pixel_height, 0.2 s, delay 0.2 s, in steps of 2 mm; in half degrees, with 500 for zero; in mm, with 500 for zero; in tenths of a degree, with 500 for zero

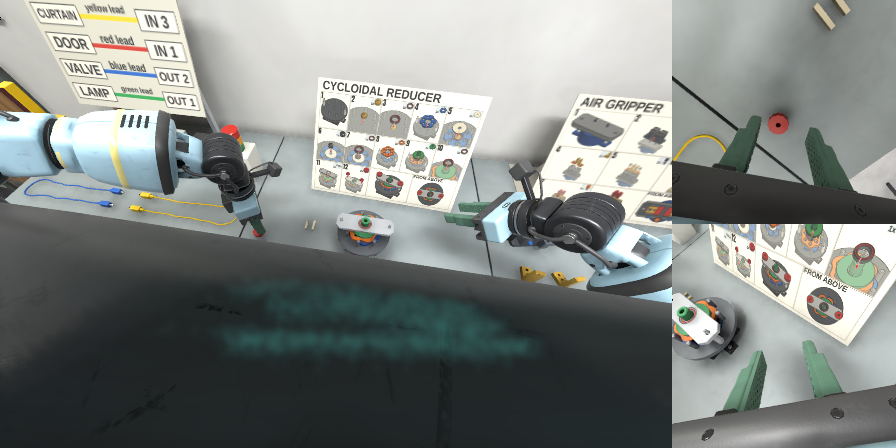R 275 443 313, -44 69 57, 80 0 60, 40. L -199 514 338, 3 100 1, 37 0 -93, 48. Base. Camera 1429, 0 84 54, 100 0 0

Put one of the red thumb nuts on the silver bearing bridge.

R468208497488529493500 L253224449499497504500
